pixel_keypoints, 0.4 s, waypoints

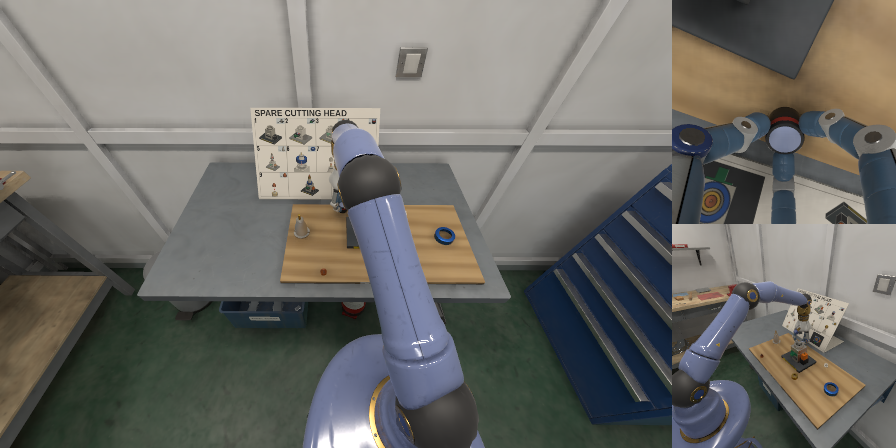R 24 -66 862, 0 66 75, -99 -8 7, 27, tips 0 -21 147, 19 11 147, -19 10 147. Base. Camera 647, 0 -66 -75

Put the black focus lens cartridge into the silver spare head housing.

R507425497510469498502467497t500515494i484491492m517491491 B500500500
